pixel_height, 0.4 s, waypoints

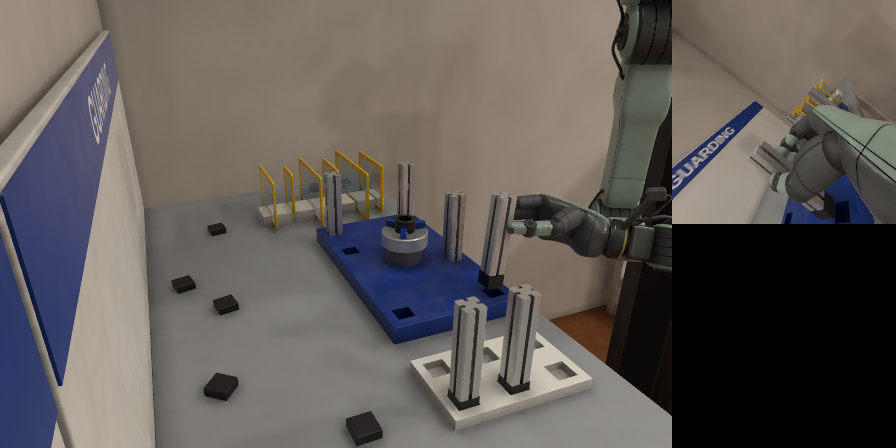R 274 366 810, -95 -5 -32, -32 -6 95, 24, tips 20 34 148, 27 78 150, 5 77 150, -16 76 145. Base. Camera 532, -1 41 91, 100 4 0

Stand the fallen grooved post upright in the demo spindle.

R507222162500500500485t502522493i500486496m501493497r500498499 B500500500
